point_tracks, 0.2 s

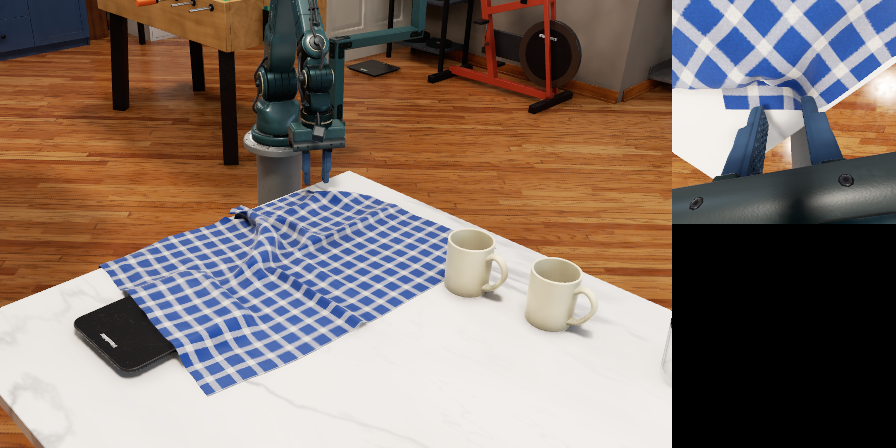R -43 -100 1571, -3 88 48, -96 12 -27, 30. Camera 1613, 2 -88 -48
0: (315.9, 123.6, 1.514)
1: (326.4, 175.3, 1.578)
2: (303.8, 177.6, 1.565)

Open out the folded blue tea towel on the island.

0: (325.7, 125.0, 1.522)
1: (336.1, 177.5, 1.581)
2: (312.9, 177.6, 1.578)
